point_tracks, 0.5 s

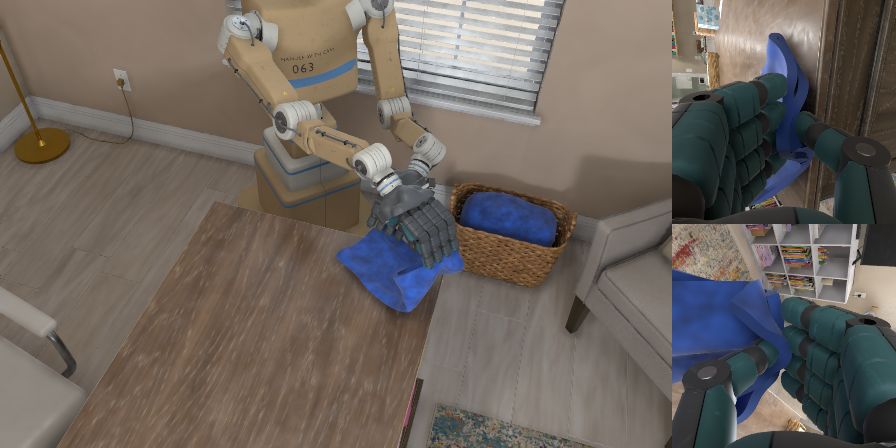R 237 65 1515, 57 81 -13, 30 -35 -89, 0, tips 0 -15 181, 43 8 184, 14 8 184, -14 8 184, -43 8 184. L 142 8 1792, -49 84 -23, 7 30 95, 2, tips 0 20 181, 43 -8 184, 14 -8 184, -14 -8 184, -43 -7 184. Camera 2145, 0 -68 -73
0: (406.0, 209.2, 1.531)
1: (433.7, 251.7, 1.524)
2: (437.4, 249.0, 1.506)
3: (0.000, -0.015, 0.181)
4: (0.043, 0.008, 0.184)
5: (0.014, 0.008, 0.184)
6: (-0.014, 0.008, 0.184)
7: (-0.043, 0.008, 0.184)
10: (405.5, 190.0, 1.819)
11: (385.8, 226.9, 1.802)
12: (385.8, 224.6, 1.782)
13: (0.000, 0.020, 0.181)
14: (0.043, -0.008, 0.184)
15: (0.014, -0.008, 0.184)
16: (-0.014, -0.008, 0.184)
17: (-0.043, -0.007, 0.184)

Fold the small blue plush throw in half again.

0: (410.2, 206.0, 1.536)
1: (439.2, 247.4, 1.530)
2: (443.0, 244.6, 1.513)
3: (0.000, 0.001, 0.175)
4: (0.043, 0.002, 0.181)
5: (0.014, 0.002, 0.181)
6: (-0.014, 0.002, 0.181)
7: (-0.043, 0.002, 0.181)
10: (402.4, 190.0, 1.824)
11: (381.8, 226.0, 1.803)
12: (381.7, 223.6, 1.784)
13: (0.000, 0.003, 0.174)
14: (0.043, 0.000, 0.181)
15: (0.014, 0.000, 0.181)
16: (-0.014, 0.000, 0.181)
17: (-0.043, 0.000, 0.181)
